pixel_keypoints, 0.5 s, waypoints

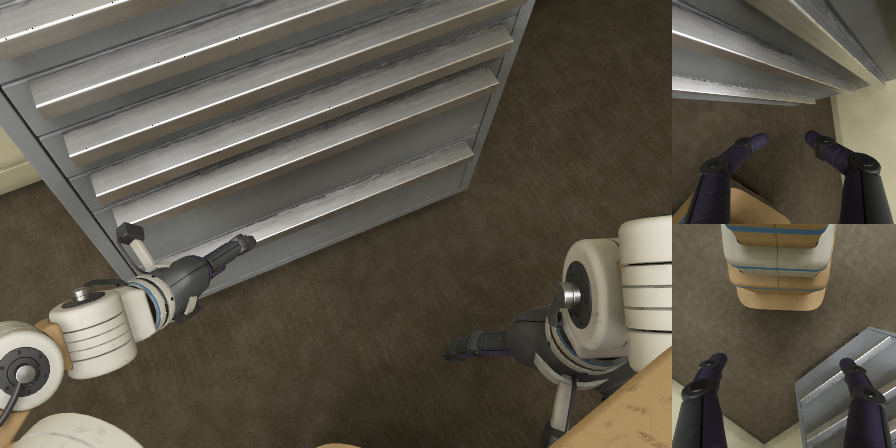R 176 141 622, 0 43 90, -93 -32 15, 126, tips 0 -74 146, 0 74 147. L -131 41 855, 41 -26 88, 71 -52 -48, 40, tips 0 32 145, 0 -25 145. Camera 1027, 0 -43 -90

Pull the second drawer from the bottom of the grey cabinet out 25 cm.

R735678500775776500617690500 L369634584412508543402559564t500502501i500492502
